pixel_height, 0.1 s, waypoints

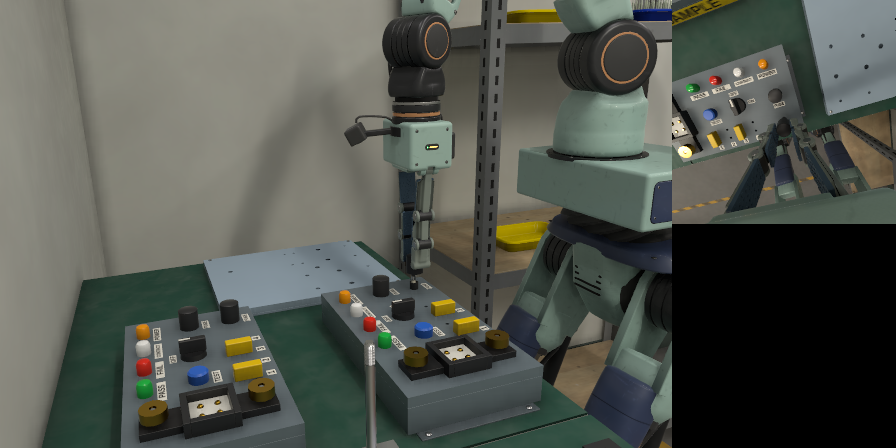R 103 260 751, 0 100 0, -29 0 96, 23. Base. Camera 348, -1 28 96, 100 3 0

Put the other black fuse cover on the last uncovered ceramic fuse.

R413252086500500500477 B500500500
